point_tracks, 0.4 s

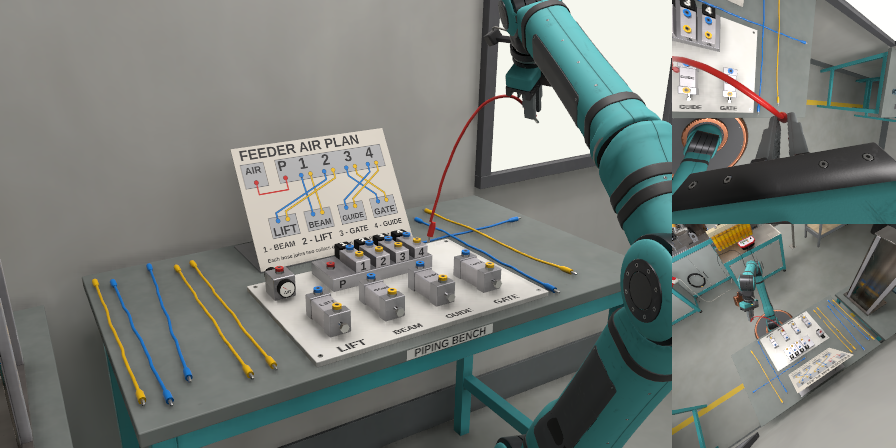R 371 -217 1212, 25 61 75, 56 -72 40, 12. Camera 623, -3 -94 -35
0: (530.3, 56.7, 1.122)
1: (528.0, 113.4, 1.206)
2: (535.5, 102.4, 1.219)

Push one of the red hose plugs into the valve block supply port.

0: (484.5, 55.1, 1.084)
1: (456.1, 105.5, 1.179)
2: (459.0, 98.4, 1.190)
